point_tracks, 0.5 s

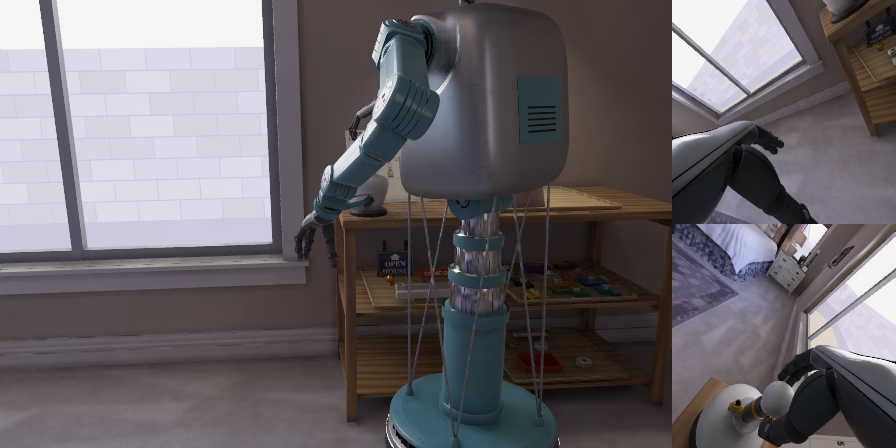R 105 -276 1718, 3 97 23, -99 -1 15, 57, tips 15 10 124, 24 83 125, 6 83 125. L -43 82 1268, 2 98 22, 64 16 -76, 96, tips 15 12 123, 21 -106 124, 4 -106 125. Base. Camera 1097, -2 -98 -22
0: (366.6, 101.6, 1.691)
1: (378.8, 138.9, 1.713)
2: (355.3, 139.3, 1.724)
3: (0.015, 0.010, 0.124)
4: (0.024, 0.083, 0.125)
5: (0.006, 0.083, 0.125)
10: (315.9, 208.3, 1.242)
11: (332.4, 261.9, 1.224)
12: (303.2, 252.2, 1.312)
13: (0.015, 0.012, 0.123)
14: (0.021, -0.106, 0.124)
15: (0.004, -0.106, 0.125)
base: (0.000, 0.000, 0.000)

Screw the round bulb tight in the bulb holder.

0: (366.2, 101.1, 1.691)
1: (376.5, 138.0, 1.736)
2: (356.3, 139.2, 1.701)
3: (0.014, 0.010, 0.124)
4: (0.024, 0.082, 0.125)
5: (0.006, 0.082, 0.125)
